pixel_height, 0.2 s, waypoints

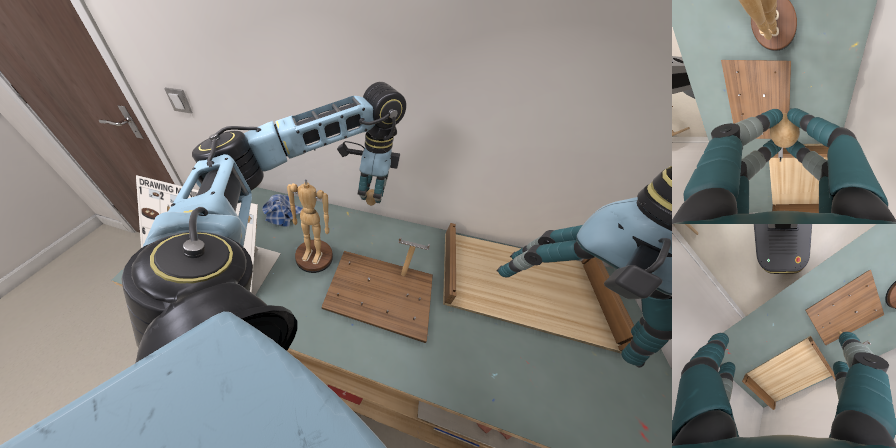R 277 274 145, 0 100 0, -62 0 78, 112, tips 19 -66 131, 19 66 131, -19 66 131, -19 -66 131. L 91 408 499, 0 100 1, 32 -1 95, 4, tips 19 11 130, 19 -9 129, -19 -9 130, -19 9 129. Base. Head 52 46. Camera 709, 0 72 70, 100 0 0

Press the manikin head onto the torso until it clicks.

R569296435500500500500 L356180341499500501496t499497499i500502499m500504498r500498499 B500500500 E500500
